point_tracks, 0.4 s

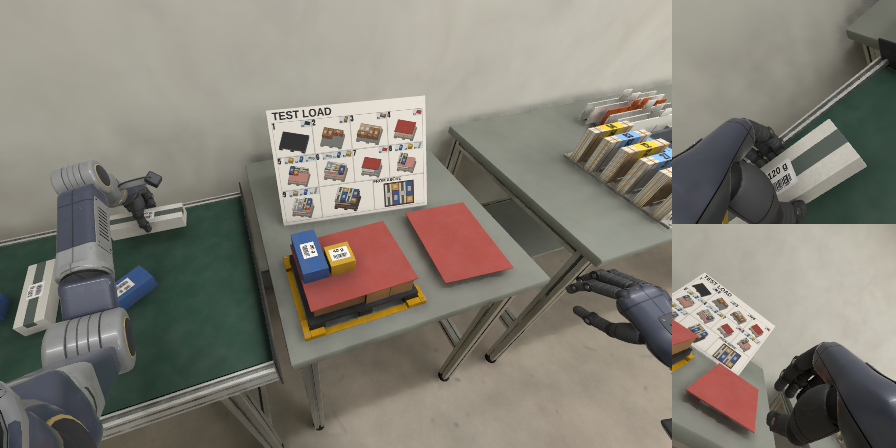R 407 127 528, -22 0 98, -22 -97 -5, 23, tips 15 28 125, 21 65 126, 4 65 125, -12 66 121, -28 67 110. L -469 -16 794, 0 69 73, 27 70 -66, 49, tips 15 -13 124, 21 -78 125, 4 -78 125, -13 -77 122, -28 -77 109. Base. Camera 643, 0 -69 -73
0: (668.9, 321.0, 0.411)
1: (581.2, 311.4, 0.529)
2: (576.6, 286.8, 0.526)
3: (0.015, 0.028, 0.125)
4: (0.021, 0.065, 0.126)
5: (0.004, 0.065, 0.125)
6: (-0.012, 0.066, 0.121)
7: (-0.028, 0.067, 0.110)
10: (125.0, 179.0, 0.707)
11: (146.3, 226.4, 0.771)
12: (149.6, 207.5, 0.817)
13: (0.015, -0.013, 0.124)
14: (0.021, -0.078, 0.125)
15: (0.004, -0.078, 0.125)
16: (-0.013, -0.077, 0.122)
17: (-0.028, -0.077, 0.109)
base: (0.000, 0.000, 0.000)

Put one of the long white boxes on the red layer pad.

0: (669.1, 321.1, 0.411)
1: (581.3, 311.4, 0.529)
2: (576.7, 286.9, 0.526)
10: (133.7, 164.4, 0.650)
11: (156.3, 214.7, 0.719)
12: (158.5, 199.3, 0.755)
13: (0.014, -0.024, 0.123)
14: (0.021, -0.072, 0.124)
15: (0.004, -0.075, 0.125)
16: (-0.013, -0.075, 0.122)
17: (-0.027, -0.078, 0.109)
